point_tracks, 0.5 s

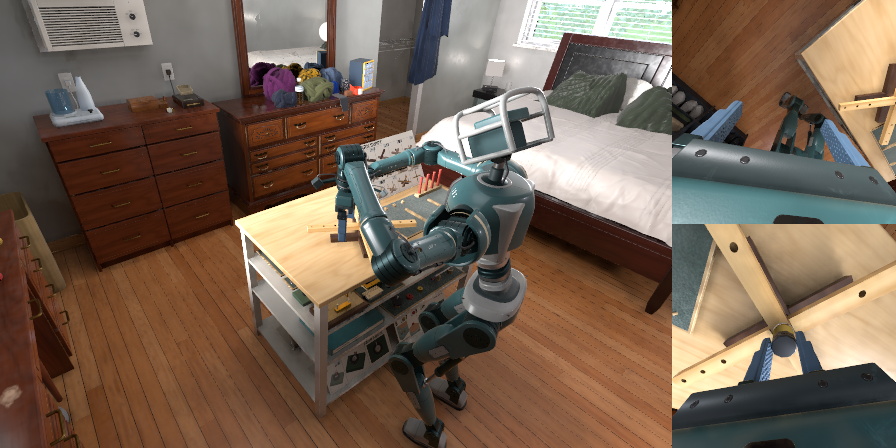R 115 -30 1618, -1 84 54, -12 54 -83, 33. L 30 3 1068, -2 83 55, 23 -53 81, 110. Base. Camera 978, 3 -83 -55
0: (363.2, 191.2, 1.553)
1: (362.1, 212.8, 1.640)
2: (361.3, 219.2, 1.596)
10: (347.5, 186.7, 1.002)
11: (350.2, 212.5, 1.121)
12: (340.7, 237.1, 1.016)
base: (0.000, 0.000, 0.000)

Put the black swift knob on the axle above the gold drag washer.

0: (363.3, 192.0, 1.555)
1: (362.0, 215.3, 1.629)
2: (361.7, 217.8, 1.612)
10: (347.1, 186.6, 1.003)
11: (349.9, 212.4, 1.122)
12: (340.4, 236.9, 1.016)
